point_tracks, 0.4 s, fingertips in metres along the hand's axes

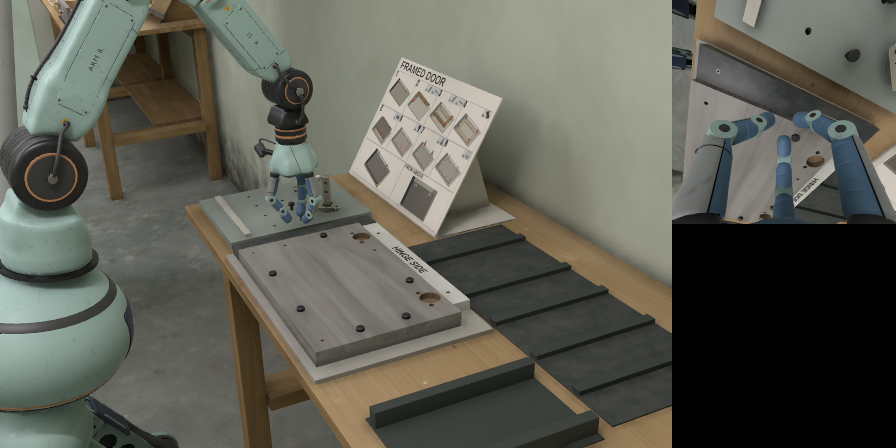R -74 -20 1597, 6 91 40, 95 -18 27, 25, tips 0 -20 147, 18 10 147, -18 10 146. Base. Camera 699, -5 -91 -41
0: (291.9, 154.2, 1.549)
1: (285.8, 214.8, 1.591)
2: (308.0, 210.7, 1.603)
3 thumb: (0.000, -0.020, 0.147)
4 index: (0.018, 0.010, 0.147)
5 middle: (-0.018, 0.010, 0.146)
base: (0.000, 0.000, 0.000)

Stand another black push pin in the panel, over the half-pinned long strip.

0: (279.5, 145.2, 1.596)
1: (273.4, 203.8, 1.640)
2: (295.4, 200.6, 1.649)
